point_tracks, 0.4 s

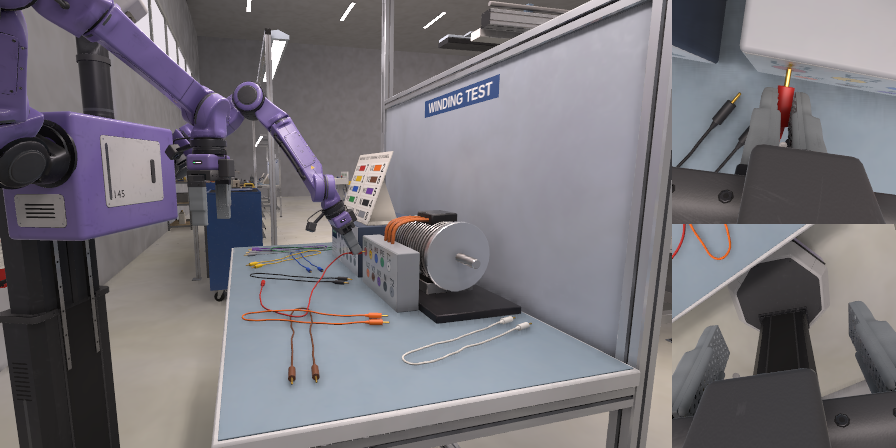R -252 -16 768, 1 99 14, -14 14 -98, 94. L 58 75 1128, 46 85 25, 25 15 -96, 11. Base. Camera 351, -1 -99 -14
0: (208.3, 155.4, 0.750)
1: (223.7, 211.8, 0.823)
2: (197.7, 218.7, 0.712)
10: (335.7, 213.7, 1.098)
11: (355.8, 249.1, 1.113)
12: (352.7, 246.9, 1.143)
base: (0.000, 0.000, 0.000)

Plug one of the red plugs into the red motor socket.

0: (209.1, 155.6, 0.751)
1: (224.4, 211.9, 0.824)
2: (198.5, 218.8, 0.712)
10: (341.9, 212.9, 1.104)
11: (361.8, 247.3, 1.124)
12: (359.7, 246.0, 1.143)
